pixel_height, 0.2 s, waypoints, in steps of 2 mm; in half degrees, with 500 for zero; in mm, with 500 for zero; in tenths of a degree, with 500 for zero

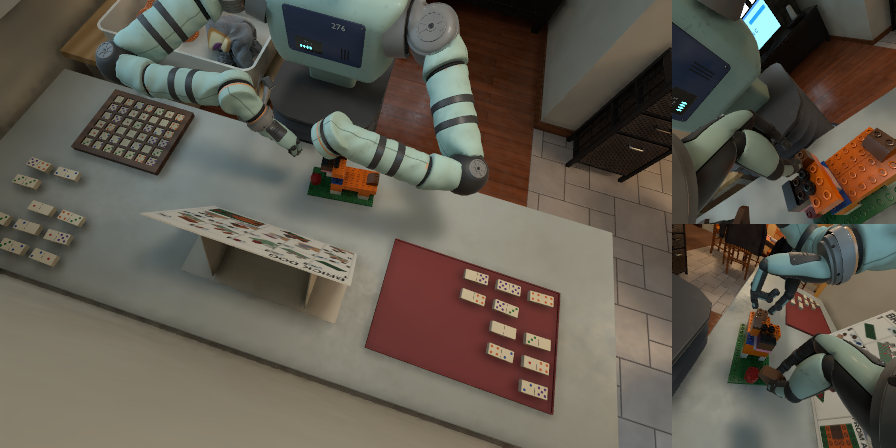R -65 712 503, 17 97 19, 76 0 -65, 4, tips 14 27 104, 14 50 105, 6 38 52. L 64 697 507, 5 100 3, -13 3 -99, 9, tips 13 -24 105, 13 -55 106, 5 -36 62. Base. Camera 1597, 6 92 39, 100 -6 0

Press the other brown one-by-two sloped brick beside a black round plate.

R292149443499501501496t502515495i503483493m500499501 L348147455501490499499t500499499i500501500m500500500 B501499500
